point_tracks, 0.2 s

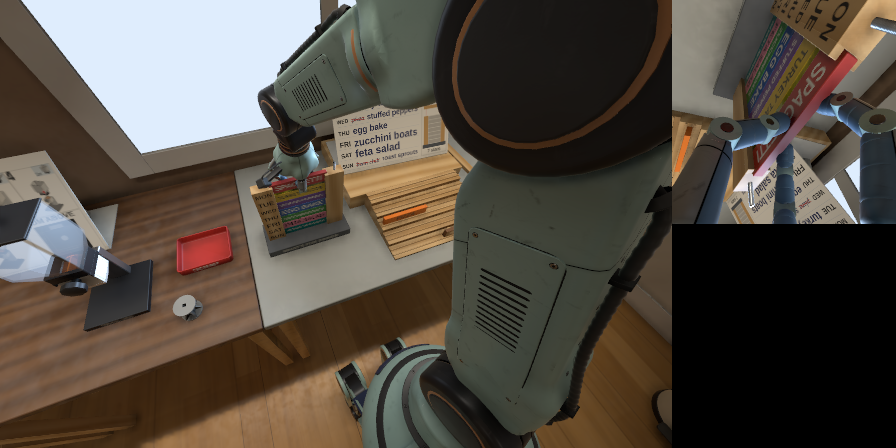R -94 -105 630, -9 32 94, -33 -90 27, 35, tips 0 -3 142, 31 19 148, -31 19 147. Base. Camera 692, 0 -57 -82
0: (294.4, 152.5, 0.517)
1: (300.4, 190.3, 0.623)
2: (294.1, 171.2, 0.638)
3: (0.000, -0.003, 0.142)
4: (0.031, 0.019, 0.148)
5: (-0.031, 0.019, 0.147)
base: (0.000, 0.000, 0.000)

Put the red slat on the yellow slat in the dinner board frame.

0: (294.8, 154.9, 0.522)
1: (299.8, 189.3, 0.630)
2: (295.2, 175.5, 0.640)
3: (0.000, 0.009, 0.135)
4: (0.026, 0.008, 0.146)
5: (-0.026, 0.008, 0.145)
